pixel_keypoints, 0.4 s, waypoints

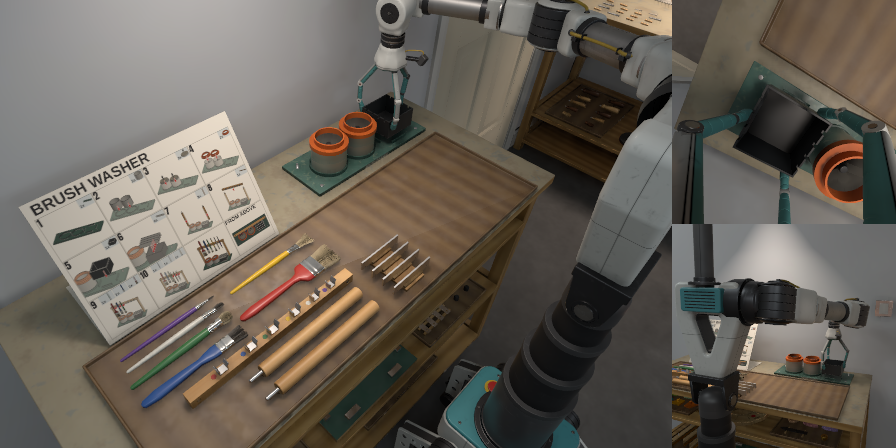R 138 -309 1385, -1 70 72, -71 50 -50, 109, tips 0 -59 200, 54 32 200, -53 31 200. Base. Camera 851, 2 -70 -72

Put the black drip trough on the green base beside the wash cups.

R551280506560326503534349508t500515500i470486498m529488497 B500499500
